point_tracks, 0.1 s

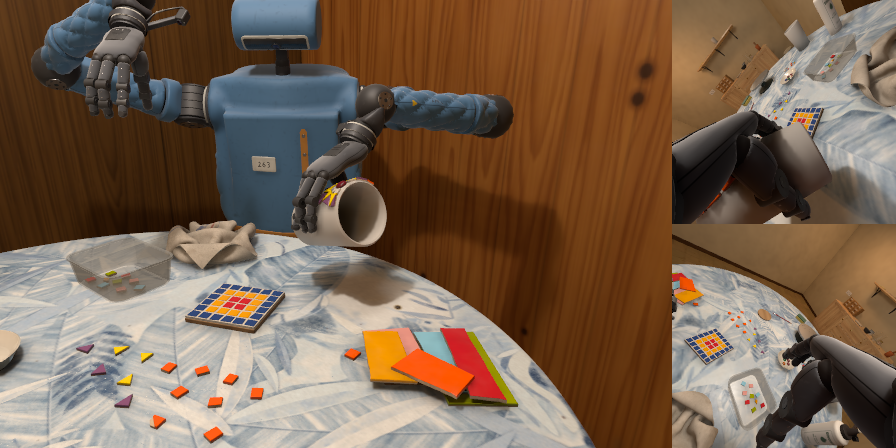R -361 -209 812, 0 94 33, -6 33 -94, 96, tips 17 -13 122, 29 106 124, 6 107 125, -18 107 121. L -17 -9 797, 2 98 18, 78 -13 61, 92, tips 17 9 123, 29 -102 125, 6 -98 125, -17 -101 122. Camera 1140, 0 -94 -33
0: (120.6, 31.7, 0.773)
1: (146.0, 102.3, 0.867)
2: (114.2, 108.1, 0.758)
3: (0.017, -0.013, 0.122)
4: (0.029, 0.106, 0.124)
5: (0.006, 0.107, 0.125)
6: (-0.018, 0.107, 0.121)
10: (323.1, 147.8, 0.775)
11: (349.5, 214.0, 0.831)
12: (298.3, 222.0, 0.763)
13: (0.017, 0.009, 0.123)
14: (0.029, -0.102, 0.125)
15: (0.006, -0.098, 0.125)
16: (-0.017, -0.101, 0.122)

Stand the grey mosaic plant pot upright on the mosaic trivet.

0: (120.8, 31.7, 0.773)
1: (146.2, 102.4, 0.867)
2: (114.4, 108.1, 0.758)
10: (306.9, 147.5, 0.779)
11: (335.9, 215.7, 0.811)
12: (287.8, 220.4, 0.756)
13: (0.019, -0.025, 0.126)
14: (0.028, -0.083, 0.129)
15: (0.006, -0.087, 0.124)
16: (-0.017, -0.099, 0.122)
